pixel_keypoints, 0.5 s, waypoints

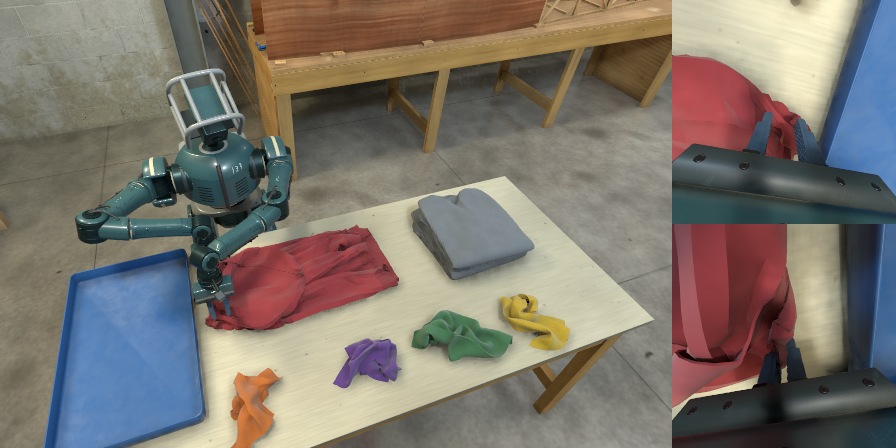R -427 156 1432, 0 71 70, -95 22 -23, 9. L -351 270 1234, 6 84 55, -95 22 -23, 32. Base. Camera 1938, 0 -71 -70

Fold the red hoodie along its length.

R372530501382564500377566502 L375576481370630473398619479
